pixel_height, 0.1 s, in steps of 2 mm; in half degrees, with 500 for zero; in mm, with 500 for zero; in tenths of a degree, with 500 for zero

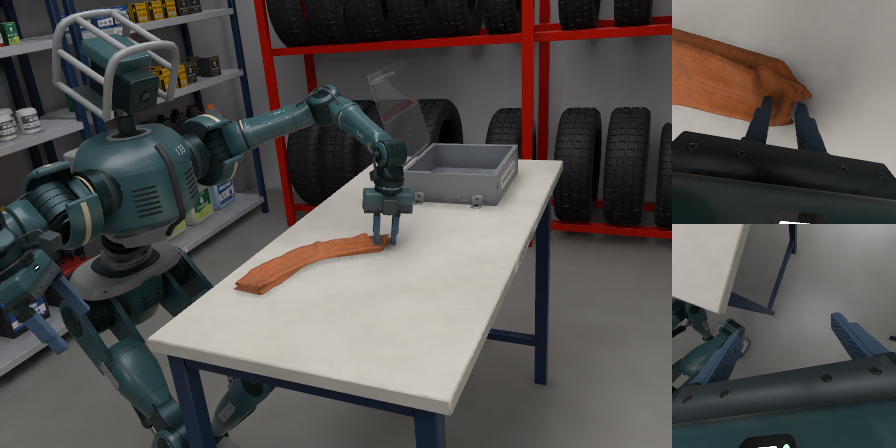R -484 478 871, 42 90 4, 10 0 -99, 110. L 50 595 1350, -14 99 -1, 99 14 6, 29. Base. Camera 1410, -4 37 93, 99 11 0

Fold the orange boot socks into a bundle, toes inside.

R069324466 L381240406500500505493 B500500500
